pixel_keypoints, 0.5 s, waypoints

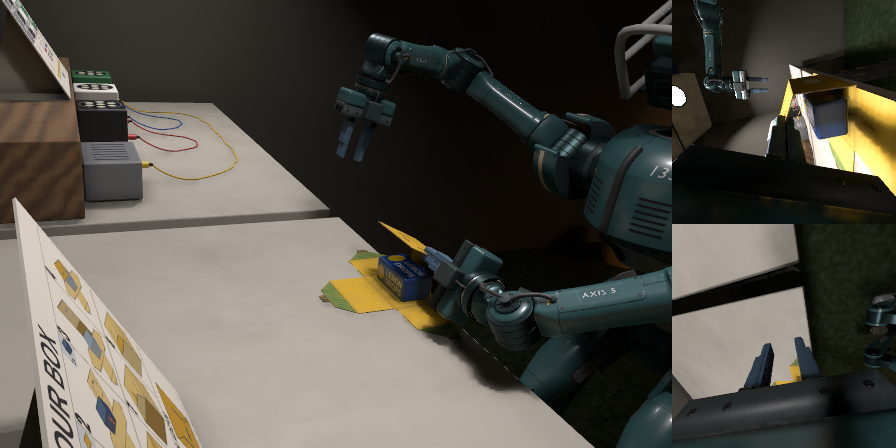R 29 -144 1252, -30 92 24, 87 16 47, 30. L 152 52 985, -39 -36 85, -48 87 15, 0. Base. Camera 474, 9 -93 -36

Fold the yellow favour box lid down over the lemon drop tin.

R532308500503390500524397500 L636600501589560502597540500 B500500500
